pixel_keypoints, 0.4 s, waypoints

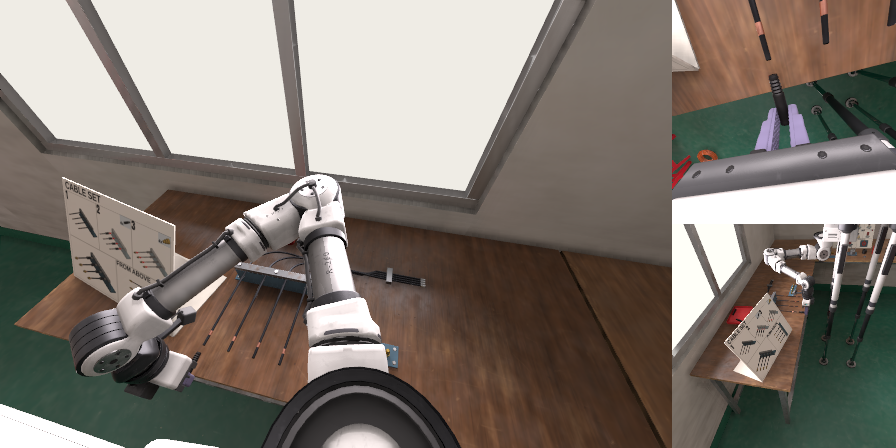R -312 313 499, 1 68 73, 97 17 -17, 14. Base. Camera 1403, 0 -70 -71

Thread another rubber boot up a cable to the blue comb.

R315701506341723504354729506 B500500500
